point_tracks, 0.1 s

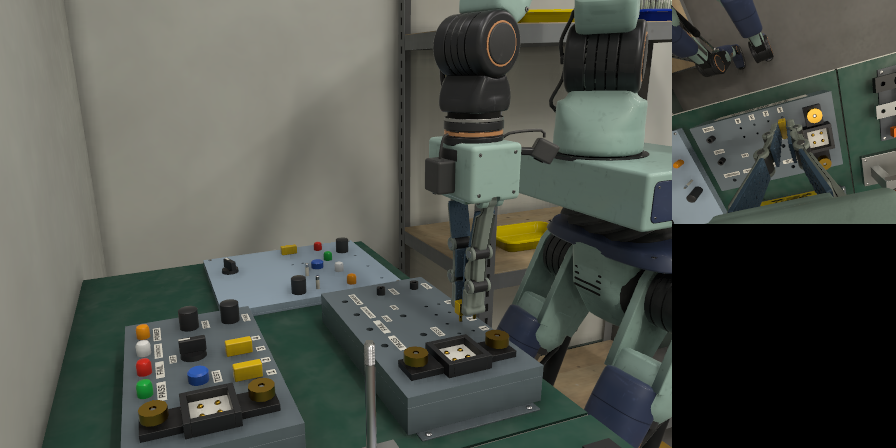R 156 83 660, 4 96 28, 33 25 -91, 11. Base. Camera 348, -3 -96 -28
0: (470.2, 193.9, 0.627)
1: (460.1, 288.3, 0.674)
2: (474.2, 297.8, 0.646)
base: (0.000, 0.000, 0.000)

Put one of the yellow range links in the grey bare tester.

0: (469.8, 202.5, 0.630)
1: (462.1, 297.6, 0.672)
2: (471.4, 304.1, 0.653)
